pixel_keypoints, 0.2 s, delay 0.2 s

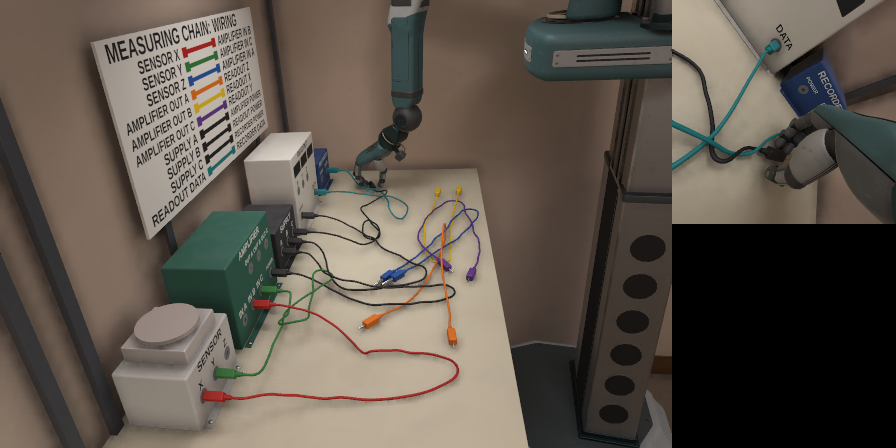R 106 -118 1470, 16 74 65, -95 -5 30, 28, tips 15 25 125, 24 68 125, 6 68 125. Base. Camera 567, -9 -89 -44

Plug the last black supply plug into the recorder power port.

R530387497542439498528439496t500500500i500501500m500500499 B500500500
